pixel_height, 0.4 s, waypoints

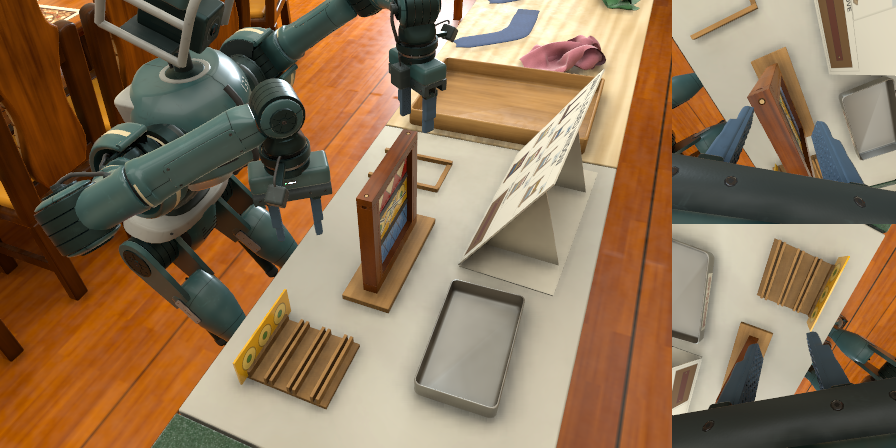R -107 587 642, 1 100 0, -99 1 -15, 47. L 99 582 920, 0 100 0, 49 0 -87, 61. Base. Camera 887, -6 67 74, 100 9 0

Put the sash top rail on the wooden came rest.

R283244296500559500500 L394131313500441500500
